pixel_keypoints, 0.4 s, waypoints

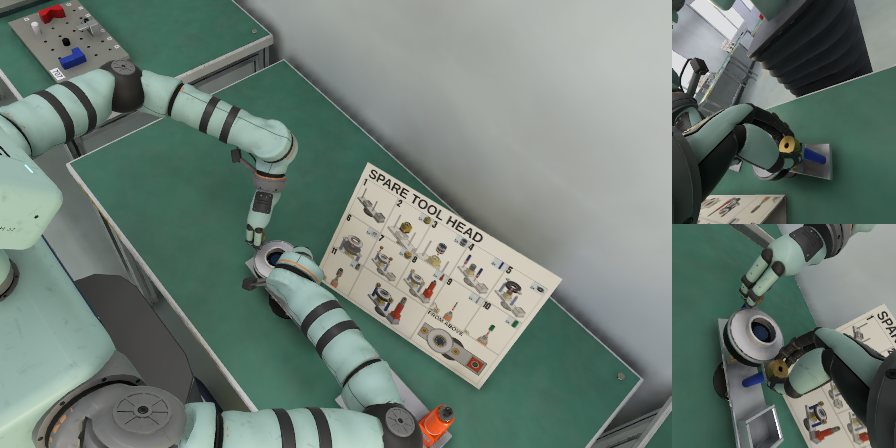R -77 106 1062, -10 56 82, 20 -80 57, 19, tips 12 23 104, 20 56 105, 5 55 104. L -159 23 1108, -9 55 83, 15 -82 56, 19, tips 13 -23 105, 20 -55 105, 6 -55 105. Base. Camera 1080, 10 -55 -83

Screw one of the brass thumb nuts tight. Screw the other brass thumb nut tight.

R463531499456584505464572495t503510497i499496499m500496499 L420465499425511495418522504t499490498i499504499m499504498 B500500500
